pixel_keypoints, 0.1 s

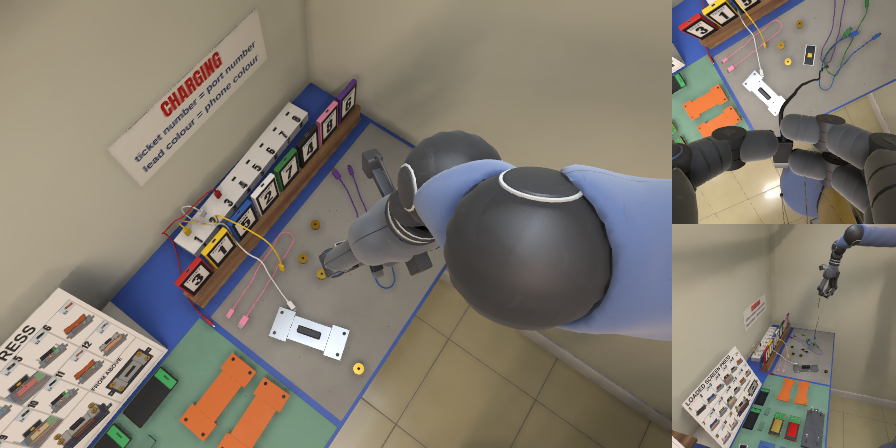R 48 39 580, -15 27 95, 92 -32 23, 4, tips 0 -16 159, 15 7 161, -15 15 160. Base. Camera 1880, 1 -35 -94

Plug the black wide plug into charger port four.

R580449495543496497555486496t500507496i500493495m500494497 B500500500
